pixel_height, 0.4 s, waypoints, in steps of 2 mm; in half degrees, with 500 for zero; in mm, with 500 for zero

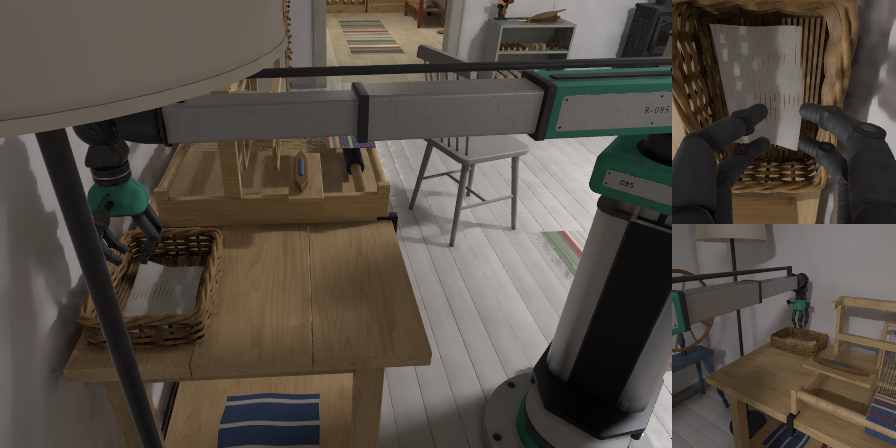R -367 521 724, 0 100 0, -100 0 -10, 28, tips 18 -22 147, 18 22 146, -18 22 146, -18 -22 146. Camera 1358, 0 54 84, 100 -1 0

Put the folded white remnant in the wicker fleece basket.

R127233438500500500499i500500500m500500500r500499500
